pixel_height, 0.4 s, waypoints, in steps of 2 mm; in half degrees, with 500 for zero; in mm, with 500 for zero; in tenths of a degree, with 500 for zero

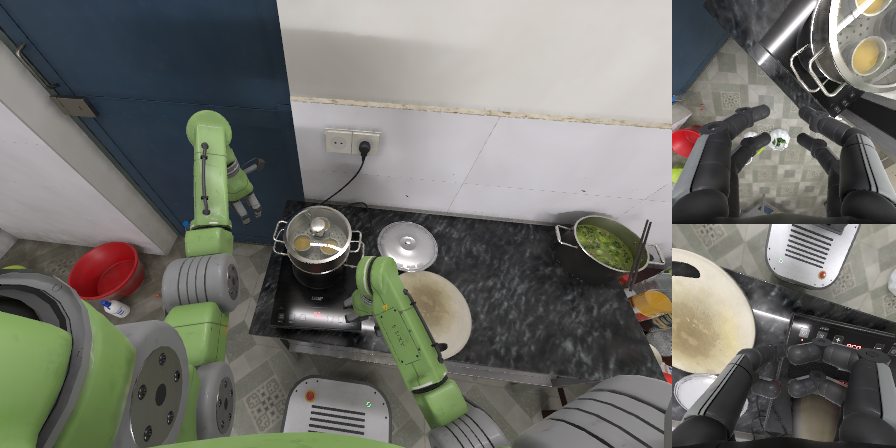R 86 779 227, 1 100 0, -98 1 -18, 0, tips 0 0 147, 18 11 108, -18 11 108, -18 -11 108. L -243 611 452, 5 100 -5, 63 -8 -78, 31, tips 18 24 147, 18 -24 147, -18 -23 146, -18 24 147. Base. Camera 1675, 0 83 56, 100 0 0

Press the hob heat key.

R366312448500500500517t517479506i500504509m500500500r500500500 L246211532500500500501t500500500i500500500m500500500r500500500 B500500500
